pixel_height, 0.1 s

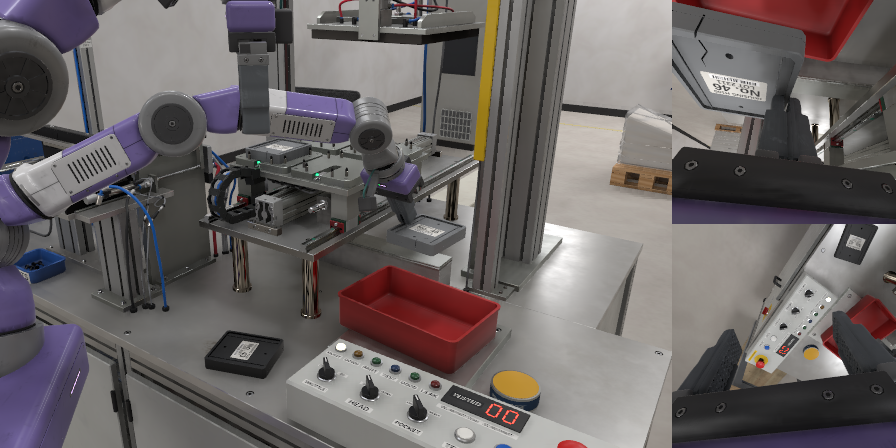R -95 136 688, 0 100 0, -17 0 99, 94. L 132 391 1029, 35 84 42, -76 0 65, 4. Camera 641, 0 37 93, 100 0 0

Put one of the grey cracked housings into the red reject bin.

R253112505 L415240206500502500496
